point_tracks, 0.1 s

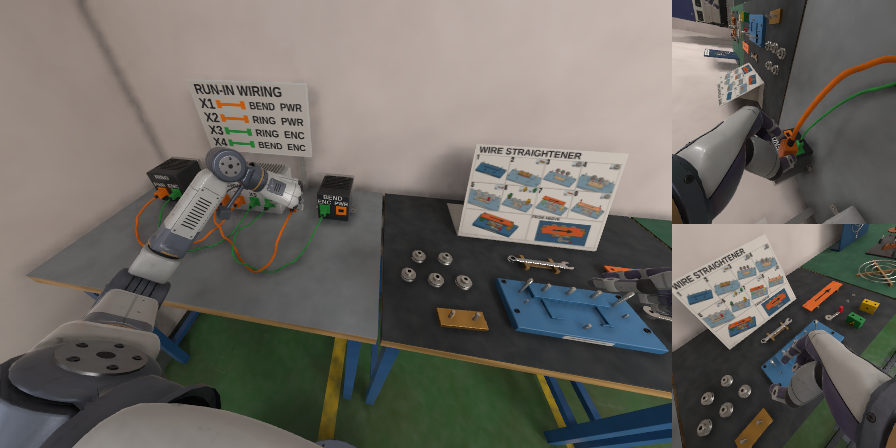R 463 95 382, -41 16 90, 90 -9 43, 23, tips 15 20 124, 15 73 125, 6 43 74, -10 40 66, -22 39 60. L -123 -54 657, 10 16 98, -95 -28 14, 9, tips 16 -29 124, 16 -62 125, 6 -45 63, -10 -43 56, -22 -42 51. Base. Head 23 41. Camera 545, 0 -75 -66
0: (753.0, 284.8, 0.274)
1: (601.4, 281.3, 0.373)
2: (611.0, 276.2, 0.391)
3: (0.015, 0.020, 0.124)
4: (0.015, 0.073, 0.125)
5: (0.006, 0.043, 0.074)
6: (-0.010, 0.040, 0.066)
7: (-0.022, 0.039, 0.060)
10: (278.8, 192.7, 0.539)
11: (288.4, 203.3, 0.659)
12: (297.5, 206.0, 0.655)
13: (0.016, -0.029, 0.124)
14: (0.016, -0.062, 0.125)
15: (0.006, -0.045, 0.063)
16: (-0.010, -0.043, 0.056)
17: (-0.022, -0.042, 0.051)
base: (0.000, 0.000, 0.000)
head: (0.399, 0.721)

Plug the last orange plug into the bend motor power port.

0: (753.0, 284.9, 0.274)
1: (601.4, 281.3, 0.373)
2: (610.9, 276.2, 0.391)
10: (293.5, 196.5, 0.551)
11: (299.1, 205.7, 0.670)
12: (305.3, 208.1, 0.669)
13: (0.021, -0.067, 0.106)
14: (0.023, -0.027, 0.107)
17: (-0.021, -0.041, 0.052)
head: (0.401, 0.721)
